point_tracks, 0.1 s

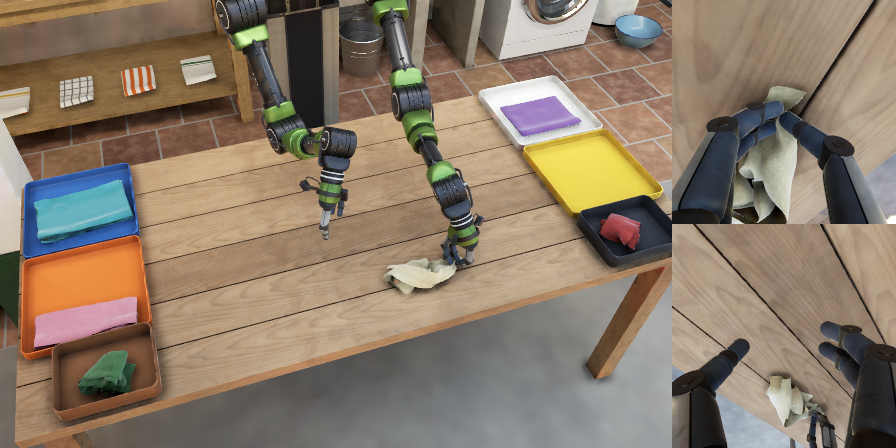R -13 -4 1696, 1 67 74, 30 -71 64, 72, tips 0 -45 146, 12 44 147, -12 44 147. L 340 105 1755, 0 67 74, 64 57 -52, 0, tips 0 3 146, 12 -9 147, -12 -14 146. Base. Camera 1393, 0 -67 -74
0: (329.4, 190.1, 1.607)
1: (324.8, 233.8, 1.666)
2: (335.1, 209.7, 1.725)
3: (0.000, -0.045, 0.146)
4: (0.012, 0.044, 0.147)
5: (-0.012, 0.044, 0.147)
10: (462.8, 232.1, 1.666)
11: (459.1, 262.6, 1.750)
12: (453.8, 258.3, 1.760)
13: (0.000, 0.003, 0.146)
14: (0.012, -0.009, 0.147)
15: (-0.012, -0.014, 0.146)
base: (0.000, 0.000, 0.000)

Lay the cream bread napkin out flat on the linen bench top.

0: (329.6, 190.2, 1.606)
1: (324.9, 234.0, 1.666)
2: (335.3, 209.8, 1.725)
4: (0.012, 0.045, 0.147)
10: (463.0, 229.5, 1.665)
11: (459.3, 260.1, 1.749)
12: (454.0, 255.8, 1.760)
13: (0.000, -0.005, 0.142)
14: (0.012, -0.002, 0.144)
15: (-0.012, -0.008, 0.145)
